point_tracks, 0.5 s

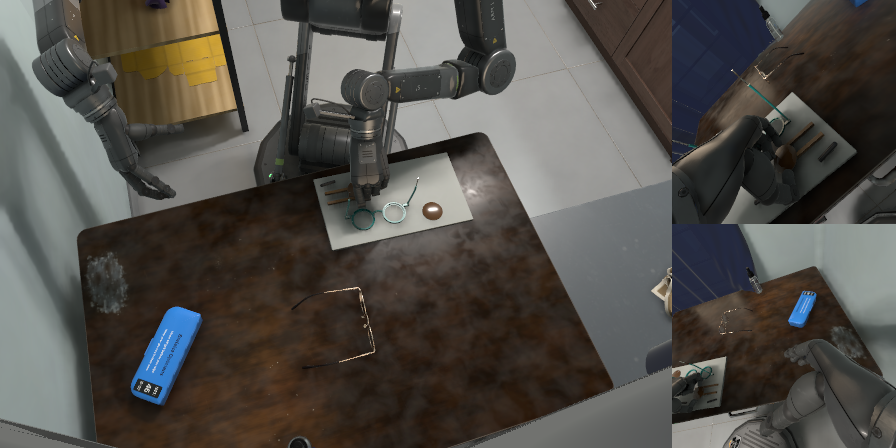R -291 -112 985, 71 15 69, -12 99 -9, 96, tips 15 -12 123, 21 106 124, 4 106 125, -13 107 122, -28 104 102. L 47 -69 1162, -1 45 89, -10 -89 45, 23, tips 16 -20 106, 17 -72 108, 6 -44 74, -10 -40 66, -21 -39 60. Base. Camera 1019, 1 -45 -89
0: (104.5, 142.8, 0.903)
1: (176.4, 128.1, 0.991)
2: (166.8, 191.8, 0.980)
3: (0.015, -0.012, 0.123)
4: (0.021, 0.106, 0.124)
5: (0.004, 0.106, 0.125)
6: (-0.013, 0.107, 0.122)
7: (-0.028, 0.104, 0.102)
10: (360.3, 158.3, 1.055)
11: (356.2, 181.3, 1.172)
12: (358.6, 198.9, 1.153)
13: (0.016, -0.020, 0.106)
14: (0.017, -0.072, 0.108)
15: (0.006, -0.044, 0.074)
16: (-0.010, -0.040, 0.066)
17: (-0.021, -0.039, 0.060)
base: (0.000, 0.000, 0.000)

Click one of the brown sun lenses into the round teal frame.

0: (104.6, 142.9, 0.903)
1: (176.4, 128.2, 0.991)
2: (166.8, 191.9, 0.980)
10: (362.4, 156.4, 1.034)
11: (358.0, 183.4, 1.147)
12: (359.8, 194.8, 1.135)
13: (0.016, -0.023, 0.105)
14: (0.017, -0.068, 0.106)
15: (0.006, -0.044, 0.069)
16: (-0.010, -0.040, 0.061)
17: (-0.020, -0.039, 0.055)
